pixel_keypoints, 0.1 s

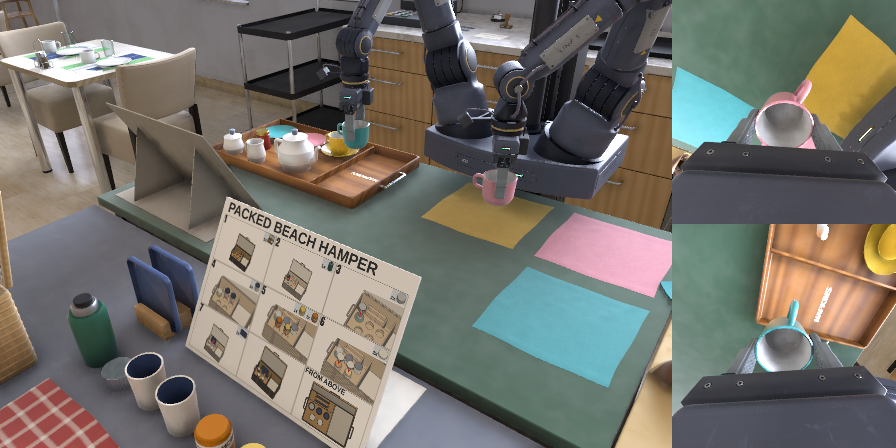R 51 -243 1424, 3 86 51, 34 -49 80, 71. L 354 -86 1178, 3 86 51, 23 -50 83, 71. Base. Camera 711, -3 -86 -51

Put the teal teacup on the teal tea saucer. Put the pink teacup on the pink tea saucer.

R519291507514365510524350504 L668361500661427496662452503 B500500500
